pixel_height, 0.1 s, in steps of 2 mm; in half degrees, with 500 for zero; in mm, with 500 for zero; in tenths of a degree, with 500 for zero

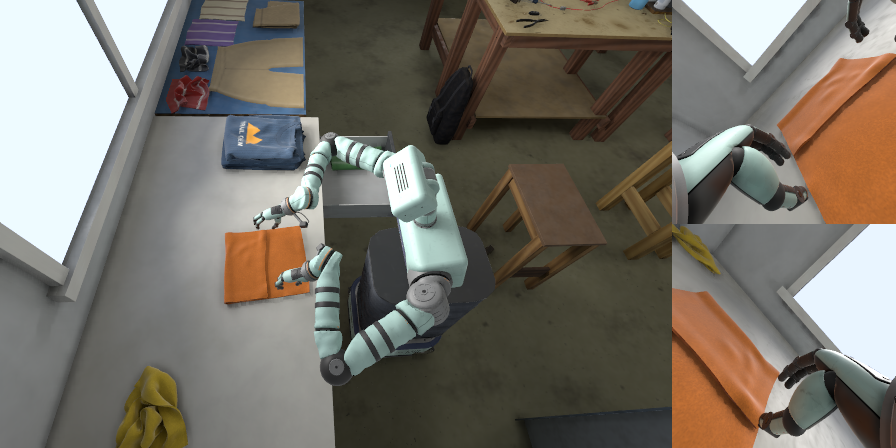R -190 1063 646, -34 94 -6, -92 -34 -16, 44, tips 13 11 104, 18 67 105, 3 67 105. L -88 1062 425, -14 99 -3, 97 14 18, 38, tips 12 -14 104, 18 -65 105, 4 -65 105. Base. Camera 1932, 5 85 53, 100 -6 0

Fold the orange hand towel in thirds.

R268225435500500497497t500503500i500499500m500499500 L290283435500500499501t500500500i500500500m500500500 B500500500
